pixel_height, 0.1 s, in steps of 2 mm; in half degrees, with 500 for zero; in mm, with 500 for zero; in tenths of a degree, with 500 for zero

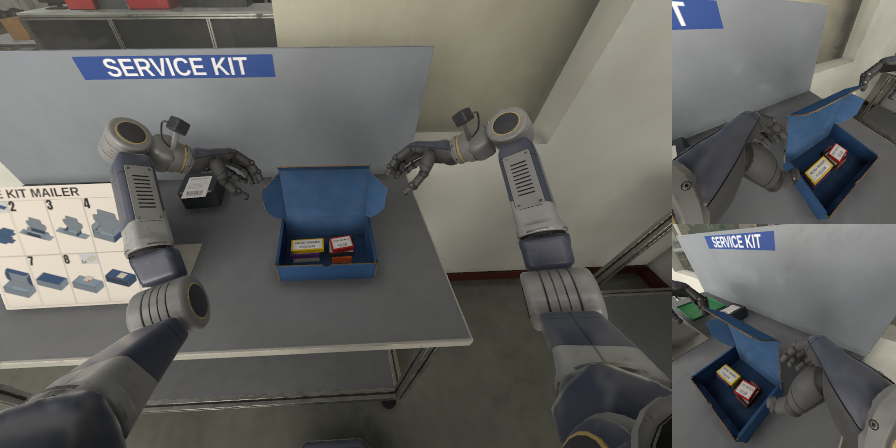R 151 381 528, -58 78 -22, -38 -2 93, 58, tips 15 10 125, 21 84 126, 4 83 125, -12 83 121, -27 85 109. L -202 382 507, 61 78 -15, -27 3 -96, 51, tips 15 -16 124, 21 -82 126, 4 -83 125, -12 -84 121, -27 -82 111. Base. Camera 1475, 0 71 71, 100 0 0

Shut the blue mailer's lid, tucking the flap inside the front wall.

R395177543511490492491t500504499i500498499m500498499r500497500l500496500 L252182542509511509502t500500500i501501500m500501500r500504500l499499498
